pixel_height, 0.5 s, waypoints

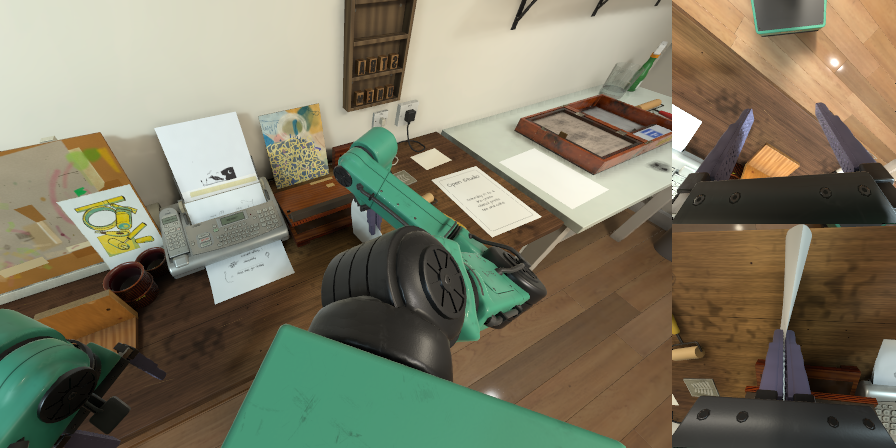R 95 513 451, 11 99 4, -93 12 -35, 2. L -299 489 80, 0 100 0, -33 0 -95, 80. Camera 647, 0 74 67, 100 0 0

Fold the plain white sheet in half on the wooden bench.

R377228127516499458503 L134405157500500500500
